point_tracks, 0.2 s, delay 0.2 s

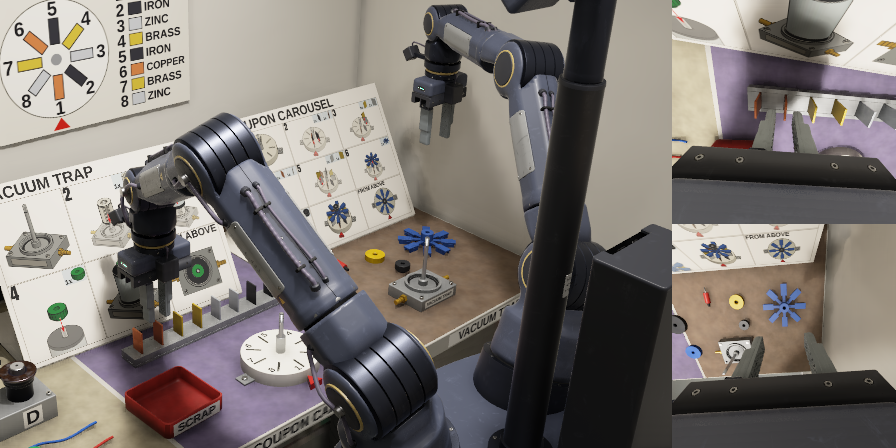R 196 -176 1904, -5 89 45, 71 -28 64, 50. L -294 143 1583, -5 89 45, 71 -28 64, 20. Base. Camera 930, 5 -89 -45
0: (440.2, 75.1, 1.850)
1: (422.6, 137.5, 1.881)
2: (445.4, 129.7, 1.926)
10: (153.2, 245.4, 1.529)
11: (165.9, 305.8, 1.595)
12: (145.6, 314.1, 1.570)
base: (0.000, 0.000, 0.000)

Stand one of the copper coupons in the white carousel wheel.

0: (440.2, 75.2, 1.850)
1: (422.6, 137.6, 1.882)
2: (445.4, 129.7, 1.926)
10: (154.3, 258.7, 1.541)
11: (167.0, 318.1, 1.608)
12: (146.9, 326.5, 1.582)
